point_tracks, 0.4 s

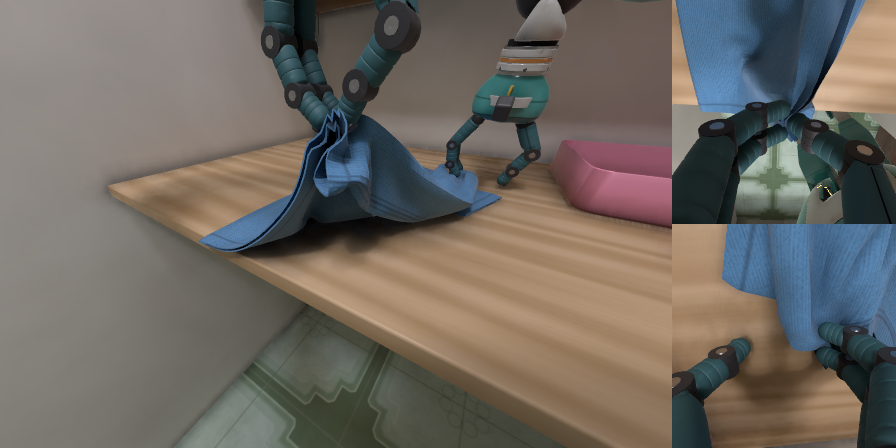R 254 -92 405, 3 77 63, -84 -32 44, 56, tips 0 -37 146, 12 36 146, -12 35 147. L -2 -85 166, 0 87 50, 84 27 -47, 0, tips 0 11 145, 12 -3 146, -12 -3 146. Base. Head -3 30. Camera 947, 0 -87 -50
0: (509.9, 93.9, 0.329)
1: (504.1, 175.8, 0.388)
2: (456.1, 166.1, 0.421)
3: (0.000, -0.037, 0.146)
4: (0.012, 0.036, 0.146)
5: (-0.012, 0.035, 0.147)
10: (330.1, -184.3, 0.107)
11: (344.0, 106.1, 0.162)
12: (320.9, 105.3, 0.171)
13: (0.000, 0.011, 0.145)
14: (0.012, -0.003, 0.146)
15: (-0.012, -0.003, 0.146)
base: (0.000, 0.000, 0.000)
head: (-0.051, 0.525)

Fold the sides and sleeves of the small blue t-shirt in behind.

0: (522.3, 82.6, 0.314)
1: (515.7, 169.8, 0.373)
2: (462.7, 159.7, 0.408)
3: (0.000, -0.039, 0.146)
4: (0.012, 0.039, 0.146)
5: (-0.012, 0.037, 0.146)
10: (330.2, -184.7, 0.106)
11: (344.1, 106.0, 0.161)
12: (321.0, 105.2, 0.171)
13: (0.000, -0.012, 0.132)
14: (0.012, 0.014, 0.136)
15: (-0.012, 0.014, 0.136)
